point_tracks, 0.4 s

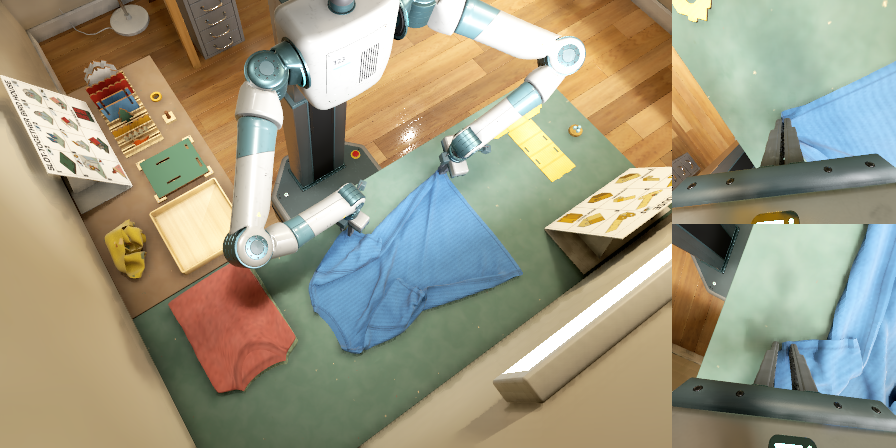R 37 19 1530, -1 36 93, 80 56 -21, 20. L 374 -190 1591, -5 20 98, 22 96 -18, 3. Base. Camera 1452, 1 -35 -94
0: (347.1, 215.5, 1.418)
1: (341.1, 225.3, 1.534)
2: (350.8, 232.0, 1.526)
10: (451.6, 157.4, 1.473)
11: (442.2, 172.0, 1.589)
12: (440.5, 165.9, 1.593)
base: (0.000, 0.000, 0.000)

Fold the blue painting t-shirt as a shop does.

0: (348.2, 216.5, 1.417)
1: (342.9, 226.8, 1.533)
2: (350.8, 232.3, 1.526)
